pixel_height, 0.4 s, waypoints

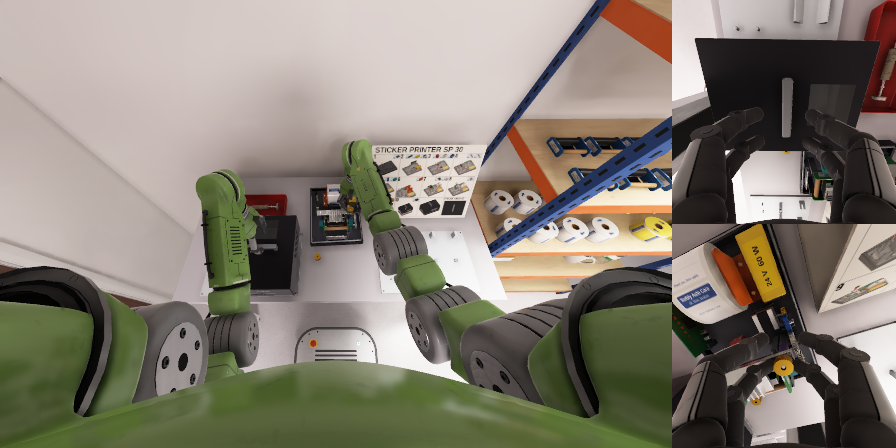R 62 713 494, 0 100 0, 96 0 -28, 32, tips 18 -24 147, 18 24 147, -18 17 148, -18 -19 149. L -252 640 309, 0 100 0, 0 0 100, 46, tips 18 31 147, 18 -31 147, -18 -31 146, -18 31 147. Base. Head 0 60. Camera 827, 0 87 50, 100 0 0

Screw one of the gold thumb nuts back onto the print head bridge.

R352205113500535500499m500487496r500510497 L255239187500500500501t500499500i500500499m500500500r500500500 B500500500
